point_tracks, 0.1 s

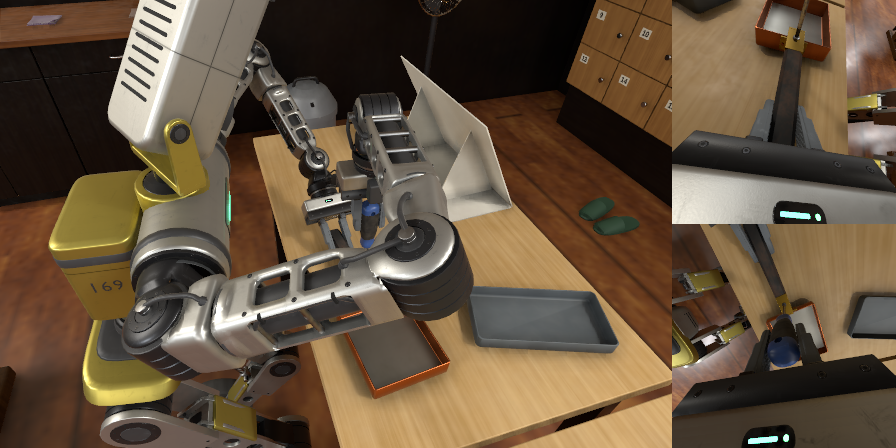R 58 -5 778, -1 73 68, 98 -13 15, 33. L 11 53 985, 30 94 -18, -93 25 -28, 29. Base. Camera 732, 1 -74 -67
0: (372.3, 164.5, 0.696)
1: (353.4, 221.9, 0.774)
2: (382.1, 218.0, 0.782)
10: (324.1, 197.3, 1.007)
11: (329.8, 249.5, 0.978)
12: (350.1, 243.7, 0.992)
base: (0.000, 0.000, 0.000)

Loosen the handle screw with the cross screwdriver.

0: (372.3, 166.9, 0.700)
1: (362.7, 223.8, 0.778)
2: (372.5, 220.5, 0.785)
10: (324.2, 197.3, 1.007)
11: (336.0, 247.7, 0.982)
12: (344.2, 245.4, 0.988)
